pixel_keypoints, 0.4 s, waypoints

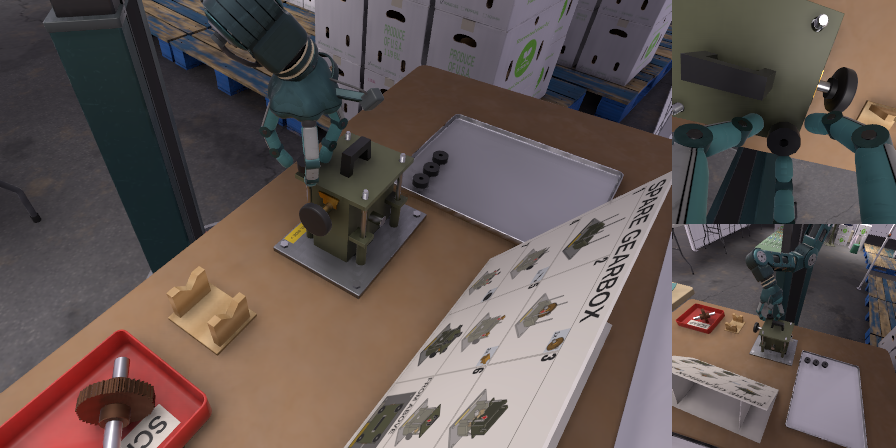R -42 -89 669, 0 71 70, -76 45 -46, 46, tips 0 -31 152, 27 16 152, -27 16 152. Base. Camera 571, 1 -71 -70

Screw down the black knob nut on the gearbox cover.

R467294500482399492458417508t500512500i489493500m511494500 B500500500
